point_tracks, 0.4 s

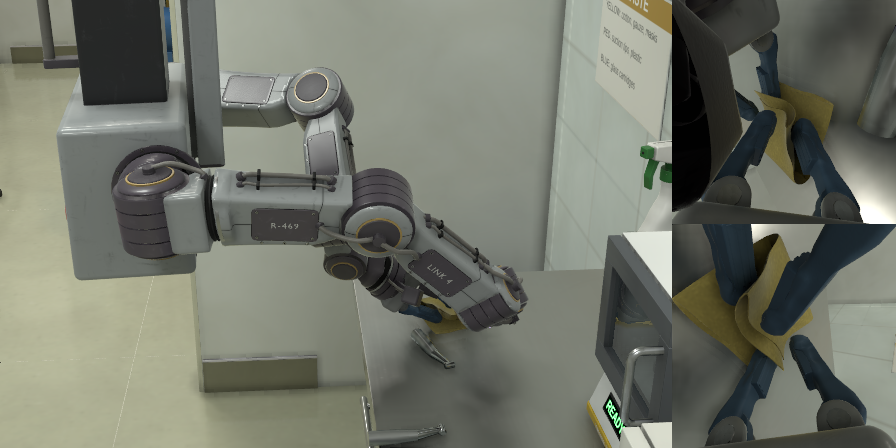R 210 126 1538, -6 18 98, -6 -98 18, 11. L 156 125 1528, 79 46 40, -59 76 28, 14. Base. Camera 773, -1 -91 -41
0: (489.6, 297.1, 1.421)
1: (473.7, 315.9, 1.536)
2: (472.0, 295.4, 1.541)
10: (376.7, 270.7, 1.480)
11: (431.3, 314.2, 1.533)
12: (445.2, 297.5, 1.523)
base: (0.000, 0.000, 0.000)

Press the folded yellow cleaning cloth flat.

0: (492.0, 299.5, 1.406)
1: (475.7, 318.4, 1.521)
2: (474.0, 297.6, 1.526)
10: (362.6, 263.4, 1.479)
11: (416.0, 310.6, 1.529)
12: (430.6, 294.3, 1.520)
